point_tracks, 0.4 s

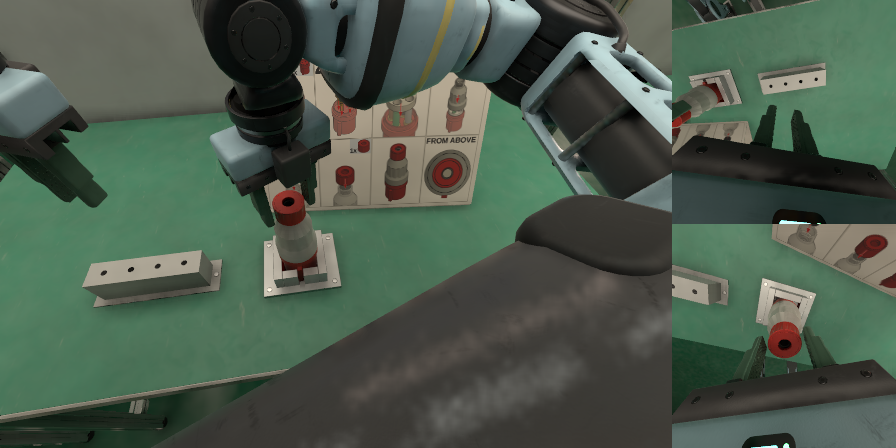R -63 -25 374, 0 59 81, 80 -48 35, 52. L -276 -35 303, 0 58 81, -97 -19 14, 22. Camera 455, 0 -59 -81
0: (270.1, 125.1, 0.277)
1: (262.7, 217.1, 0.361)
2: (310.1, 191.9, 0.386)
10: (-44.7, 77.9, 0.206)
11: (60.7, 186.6, 0.306)
12: (94.2, 193.4, 0.300)

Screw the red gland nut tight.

0: (270.3, 124.6, 0.277)
1: (277.9, 225.5, 0.353)
2: (295.2, 184.3, 0.395)
10: (-44.5, 78.4, 0.206)
11: (60.7, 186.9, 0.306)
12: (94.3, 193.7, 0.300)
